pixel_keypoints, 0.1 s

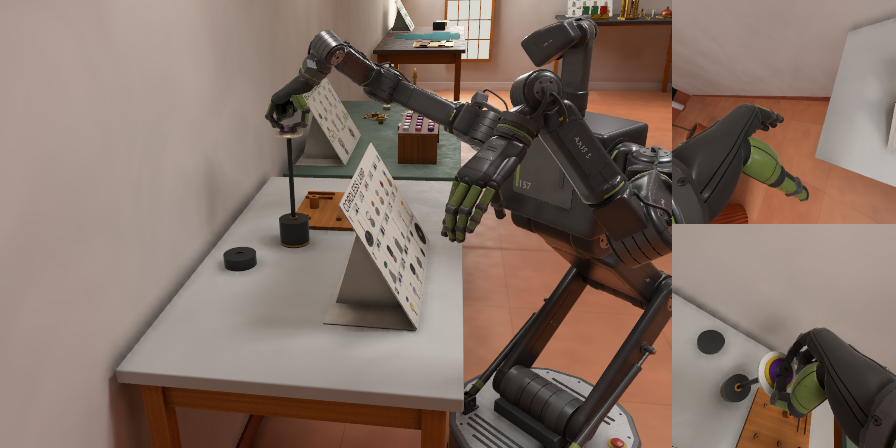R -115 -229 1571, 4 92 40, -97 -6 23, 12, tips 18 29 106, 17 66 108, 7 45 63, -10 42 56, -22 41 51. L 225 -4 1032, 4 92 40, 82 -25 51, 96, tips 15 12 123, 21 -106 124, 4 -106 125, -13 -107 122, -28 -104 102. Base. Camera 708, -3 -92 -40

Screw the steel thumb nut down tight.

R449286500461358505444360496t499493501i499507499m500499505r500500503l501499504 L641387501 B500500500
